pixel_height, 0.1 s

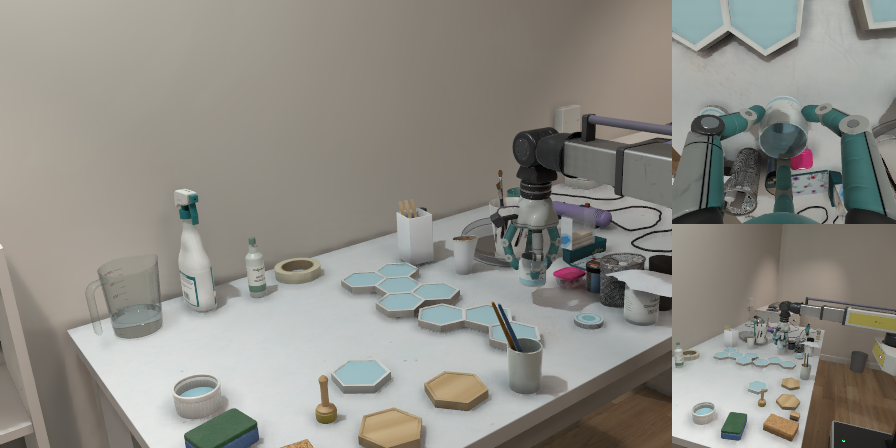R 359 529 1304, -2 100 3, 11 -3 99, 47, tips 0 -32 146, 27 15 146, -28 16 146. Camera 615, -2 30 95, 100 8 0

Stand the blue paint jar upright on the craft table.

R540263086497501498486t500509498i488495496m512493496
